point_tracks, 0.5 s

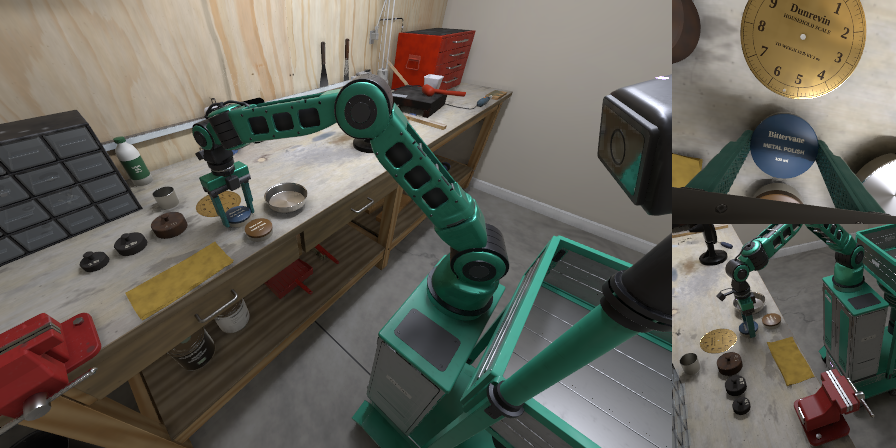R -320 -27 836, 0 75 66, 65 -50 57, 83. Camera 556, 0 -75 -67
0: (227.4, 183.6, 0.757)
1: (223.5, 222.6, 0.807)
2: (250.9, 207.4, 0.865)

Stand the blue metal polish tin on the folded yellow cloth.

0: (215.8, 170.5, 0.701)
1: (213.5, 212.7, 0.753)
2: (241.4, 198.3, 0.807)
